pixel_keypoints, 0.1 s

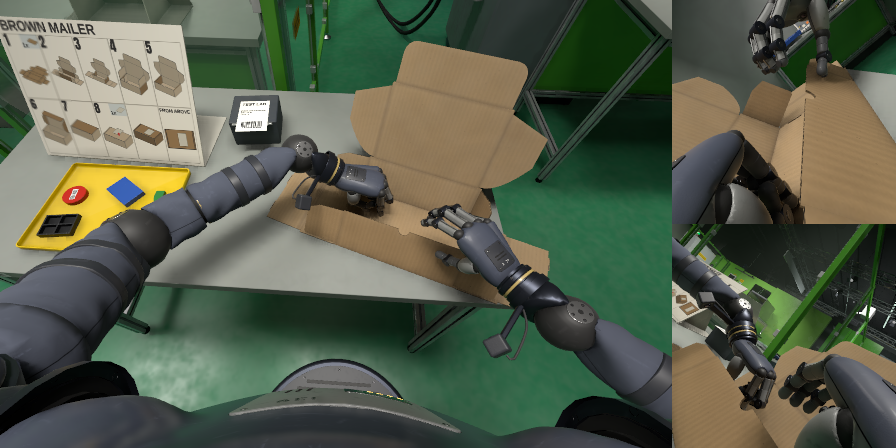R 185 29 554, -39 -11 91, -40 -87 -28, 56, tips 15 13 124, 21 84 125, 4 85 125, -13 85 122, -27 84 111. L 96 -28 678, 38 53 76, -91 8 41, 0, tips 21 -44 80, 17 -49 125, 6 -44 74, -10 -40 66, -22 -39 60. Camera 1375, 0 -53 -85

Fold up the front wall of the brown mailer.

R654538518605547515592491514t495495500i500500500m500500500r500501500l499504499 L525435513536486511544485512t501500500i502509497m500500500r500500500l500500501
